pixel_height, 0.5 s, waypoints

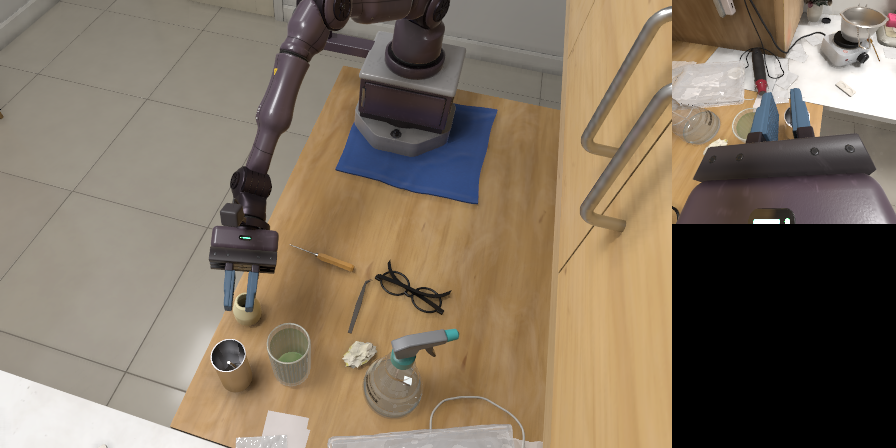R -124 644 335, -3 27 -96, -99 -15 -2, 18. Camera 845, 2 81 59, 100 -2 0

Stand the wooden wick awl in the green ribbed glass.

R275277198543480524500
